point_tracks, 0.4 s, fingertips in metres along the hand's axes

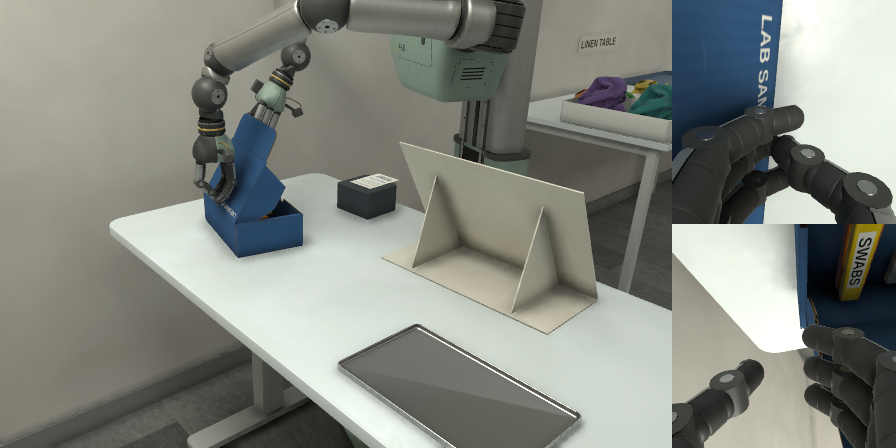R -225 -229 1592, -52 85 9, 44 36 -82, 26, tips 0 -23 145, 23 21 147, 0 21 147, -23 21 147. L -277 -66 1425, -1 92 39, -88 17 -45, 0, tips 0 0 142, 23 3 143, 0 -10 149, -23 1 144. Base. Camera 1361, 2 -92 -38
0: (271.8, 93.7, 1.581)
1: (244.9, 131.8, 1.611)
2: (250.7, 136.2, 1.573)
3 thumb: (0.000, -0.023, 0.145)
4 index: (0.023, 0.021, 0.147)
5 middle: (0.000, 0.021, 0.147)
6 ring: (-0.023, 0.021, 0.147)
10: (211.8, 143.9, 1.378)
11: (210.9, 195.1, 1.420)
12: (219.3, 193.8, 1.429)
13 thumb: (0.000, 0.000, 0.142)
14 index: (0.023, 0.003, 0.143)
15 middle: (0.000, -0.010, 0.149)
16 ring: (-0.023, 0.001, 0.144)
base: (0.000, 0.000, 0.000)

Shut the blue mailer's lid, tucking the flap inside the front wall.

0: (262.9, 80.9, 1.565)
1: (243.1, 123.3, 1.605)
2: (249.9, 127.5, 1.568)
4 index: (0.023, 0.021, 0.146)
10: (211.9, 143.8, 1.379)
11: (210.9, 195.0, 1.420)
12: (219.3, 193.7, 1.429)
13 thumb: (0.000, -0.008, 0.137)
15 middle: (0.000, 0.005, 0.143)
16 ring: (-0.023, 0.002, 0.143)
